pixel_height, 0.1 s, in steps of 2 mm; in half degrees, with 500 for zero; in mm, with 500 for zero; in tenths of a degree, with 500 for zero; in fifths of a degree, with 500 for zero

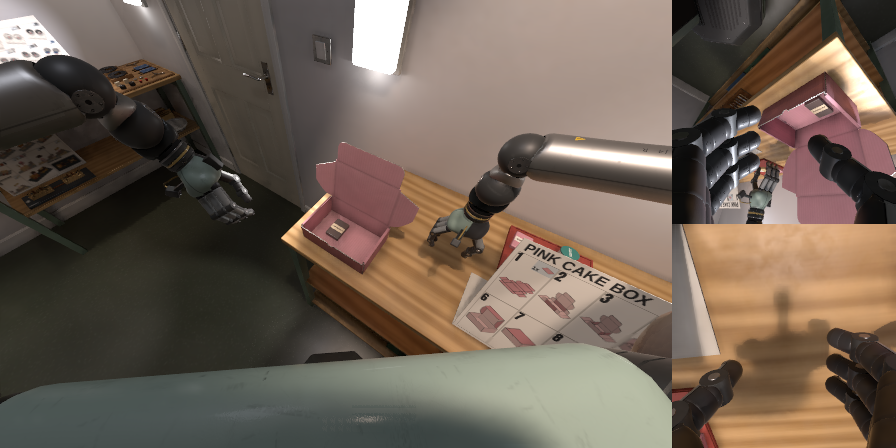R 332 564 332, -1 100 0, -80 0 60, 70, tips 0 -45 145, 23 43 147, 0 43 147, -23 43 147. L -225 412 353, 50 86 -4, -8 9 99, 39, tips 0 30 145, 23 -28 147, 0 -28 146, -23 -28 146. Base. Head -4 54. Camera 1503, 0 81 59, 100 0 0

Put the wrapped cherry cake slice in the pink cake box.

R463239468500500499501i500500500m500500500r500500500 L242205545500500500501t500500500i500500500m500500500r500500500 B500500500
